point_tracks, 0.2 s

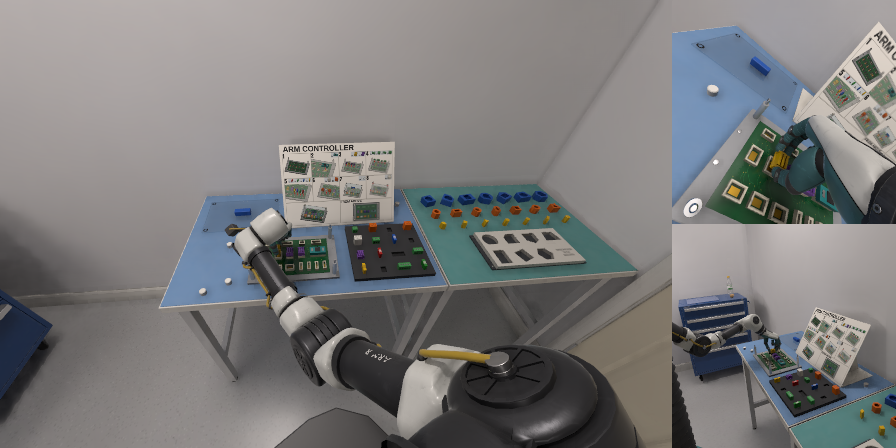R -193 74 846, -4 72 69, -11 -69 72, 21, tips 14 28 124, 23 64 125, 6 64 125, -10 43 56, -22 42 51. Base. Head -36 40. Camera 687, 3 -74 -68
0: (270.4, 218.7, 0.763)
1: (274.9, 250.8, 0.831)
2: (275.6, 241.3, 0.861)
3: (0.014, 0.028, 0.124)
4: (0.023, 0.064, 0.125)
5: (0.006, 0.064, 0.125)
6: (-0.010, 0.043, 0.056)
7: (-0.022, 0.042, 0.051)
base: (0.000, 0.000, 0.000)
head: (-0.627, 0.697)

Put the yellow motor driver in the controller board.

0: (270.8, 219.4, 0.764)
1: (275.4, 249.6, 0.837)
2: (275.9, 243.6, 0.856)
3: (0.018, 0.056, 0.113)
4: (0.021, 0.049, 0.120)
5: (0.005, 0.050, 0.119)
6: (-0.011, 0.043, 0.056)
7: (-0.021, 0.041, 0.051)
